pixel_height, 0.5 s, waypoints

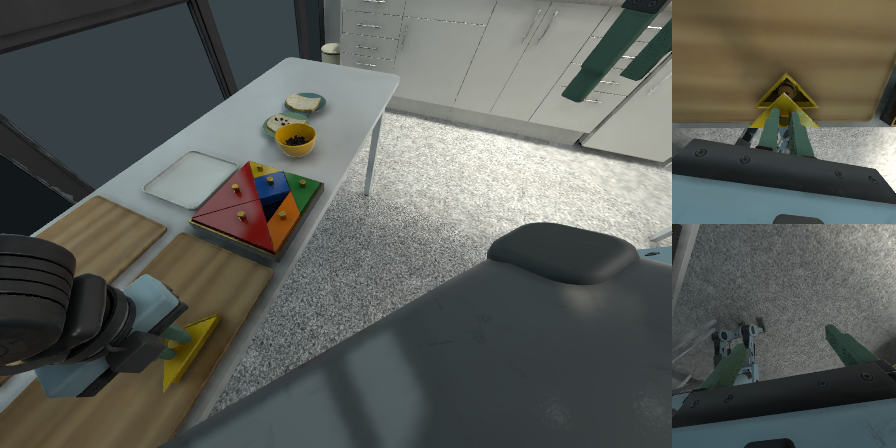R 317 111 288, 0 100 0, 89 0 45, 110. L -235 365 48, 1 100 0, 59 -1 81, 14. Base. Camera 443, 0 81 58, 100 0 0

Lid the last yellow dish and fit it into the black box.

R611075332 L171338070500499500486
